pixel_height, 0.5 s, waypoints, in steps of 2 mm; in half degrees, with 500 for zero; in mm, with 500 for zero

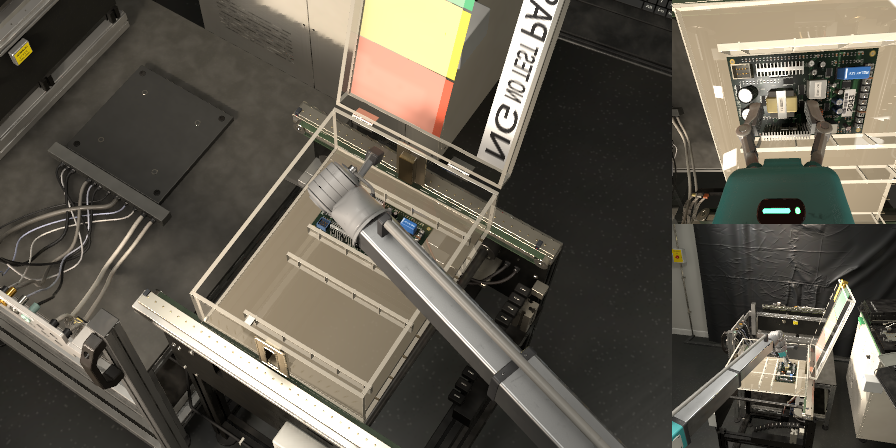R -12 1667 941, 21 93 31, 84 0 -55, 46. Camera 2530, -3 88 48, 100 3 0

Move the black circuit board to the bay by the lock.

R356208431
